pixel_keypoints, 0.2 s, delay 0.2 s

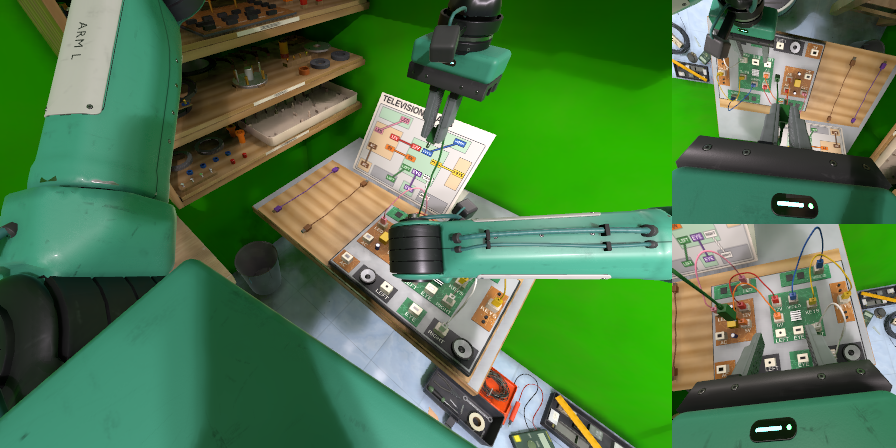R 200 64 549, 44 13 89, 73 52 -44, 55. L 157 -148 426, 0 64 77, -73 -53 43, 13. Base. Head 32 50. Camera 704, 0 -64 -77

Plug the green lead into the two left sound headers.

R572534514568524511599554513 L654261377611392398623400409 B500500500 E500500
